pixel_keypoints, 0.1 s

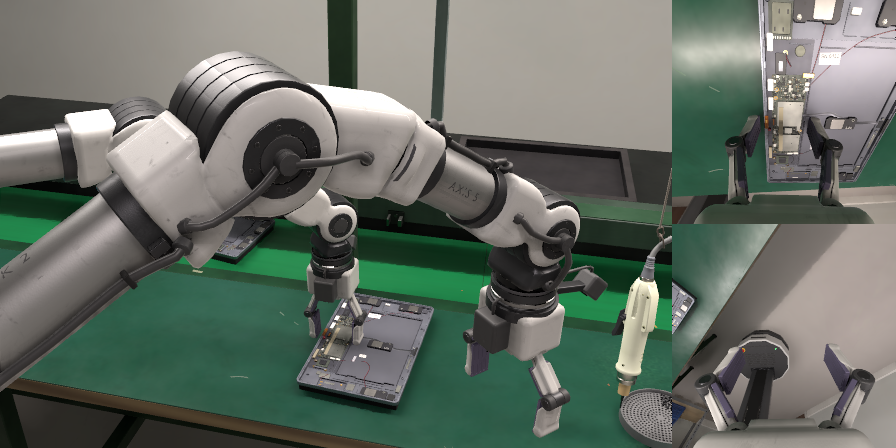R 185 188 827, 1 87 49, 50 42 -76, 96. L 1 178 1274, 5 87 48, 95 12 -30, 60. Camera 1574, -2 -87 -49

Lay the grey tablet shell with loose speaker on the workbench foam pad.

R682624500 L496563498
